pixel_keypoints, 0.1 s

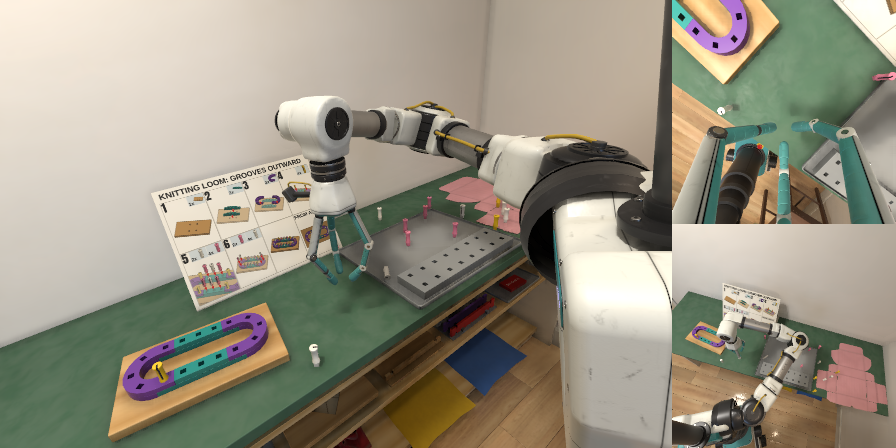R 12 100 611, 11 89 45, 74 -38 56, 27, tips 0 -20 199, 17 10 199, -17 10 199. Base. Camera 1271, -11 -89 -44

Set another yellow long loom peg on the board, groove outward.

R535476546532562546545548538i500500500m500500500 B500500500
